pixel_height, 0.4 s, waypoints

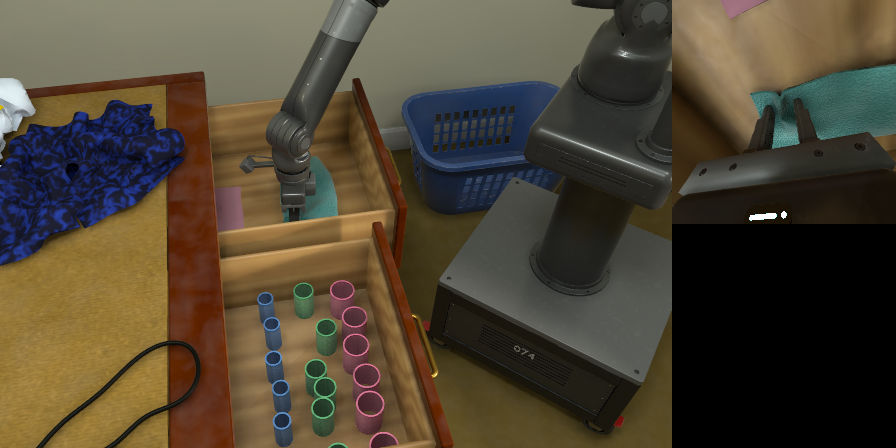R -86 958 921, -1 100 0, -6 -1 100, 29. Camera 977, 0 73 69, 100 0 0

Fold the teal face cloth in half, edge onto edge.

R294217016500500500482
